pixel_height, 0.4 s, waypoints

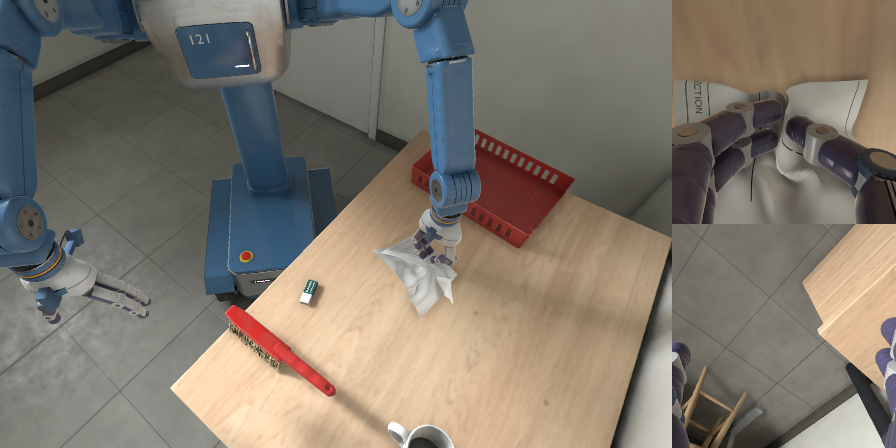R -417 600 275, 0 100 -2, 99 0 13, 126, tips 0 -75 146, 12 74 147, -12 74 147. L 206 749 474, 0 100 0, 67 0 -74, 3, tips 0 10 143, 12 -9 145, -12 -11 145. Camera 799, -1 80 61, 100 2 0

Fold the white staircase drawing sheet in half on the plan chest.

R097310199 L432251068500500500497t500497498i500503499m500503499
